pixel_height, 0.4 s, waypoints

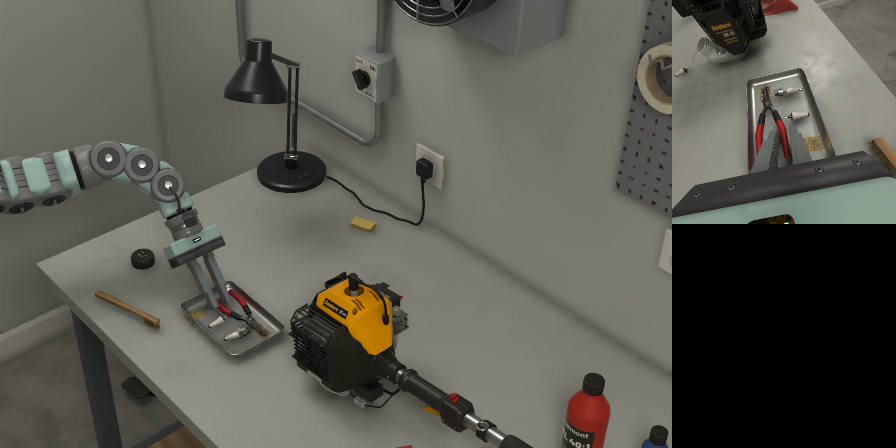R -245 1350 1612, 41 76 -50, -77 -1 -64, 19. Base. Camera 1379, 0 58 81, 100 1 0

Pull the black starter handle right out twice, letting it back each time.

R233279090497498493540 B500500500
